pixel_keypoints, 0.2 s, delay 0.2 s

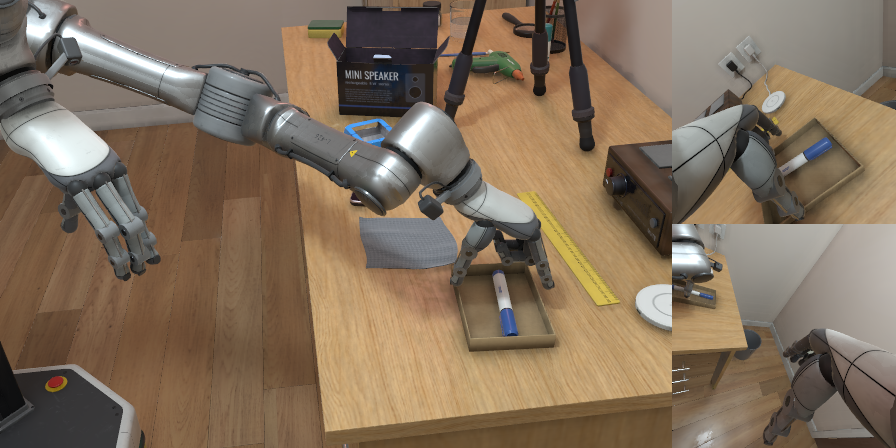R -239 13 756, 5 84 54, 77 31 -55, 104, tips 9 -10 133, 25 112 135, 7 113 135, -11 113 131. L 226 77 974, 6 84 54, -100 1 8, 73, tips 9 10 133, 17 -111 135, 7 -47 81, -11 -43 72. Camera 656, -6 -84 -54

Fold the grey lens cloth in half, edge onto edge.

R244363500239490500309547500 L652448522621560519673559523t503484501i499513501m500500500r500500500
